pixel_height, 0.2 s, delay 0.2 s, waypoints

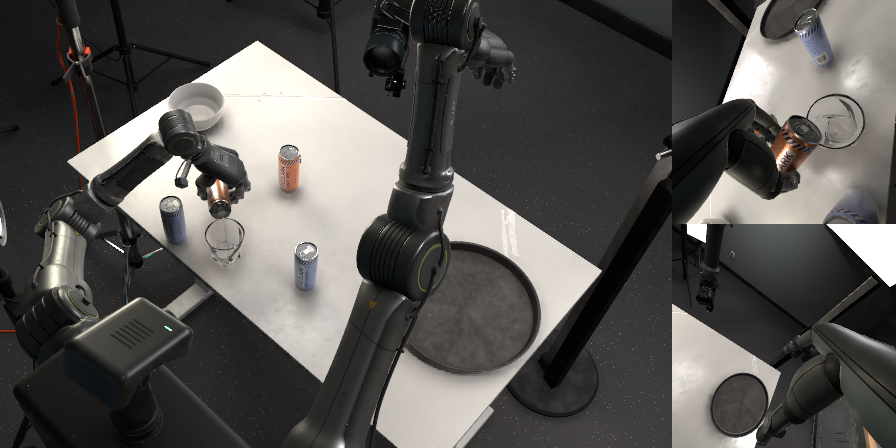R 236 839 904, 0 100 0, 67 0 74, 114, tips 18 -13 147, 25 124 148, 5 125 149, -15 125 145, -33 123 122. L -202 1412 1144, -22 96 14, -97 -21 -10, 42, tips 18 -25 148, 25 -83 149, 5 -87 149, -15 -84 145, -33 -83 130. Camera 1534, 4 80 60, 100 -5 0

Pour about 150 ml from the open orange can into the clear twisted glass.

R455093695500500500500 L217195124506500501485t499480496i500511497m500505499r500503499l500500500
